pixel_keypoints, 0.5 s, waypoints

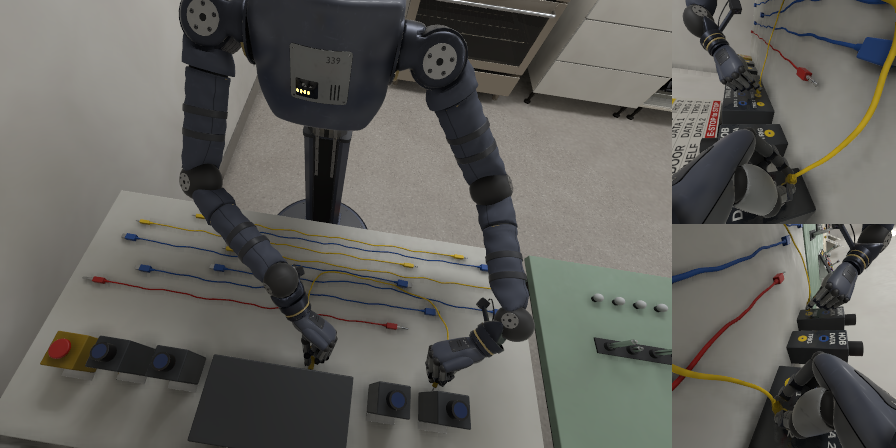R -50 316 748, -19 92 33, 97 22 -5, 0, tips 7 34 125, 18 52 126, 6 45 63, -10 43 56, -22 42 51. L 235 362 743, -14 92 36, 99 16 -1, 0, tips 13 -37 124, 19 -57 126, 7 -45 63, -10 -43 56, -22 -42 51. Base. Camera 850, 7 -48 -87

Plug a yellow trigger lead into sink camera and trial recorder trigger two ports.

R484640495474702497482704498t504518495i501485494m500500500r500500500l500500500 L615671499605733499596731499t507484494i500515494m500500500r500500500l501500500 B500500500
